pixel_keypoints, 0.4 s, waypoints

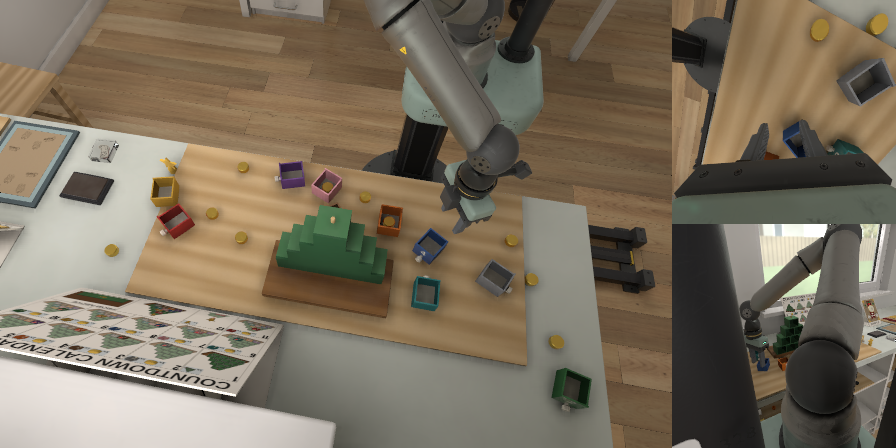R 239 -14 841, -2 45 89, 30 85 -43, 44. Base. Camera 819, 2 -46 -89

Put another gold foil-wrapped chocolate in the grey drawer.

R697460508658491502684519511 B500500500
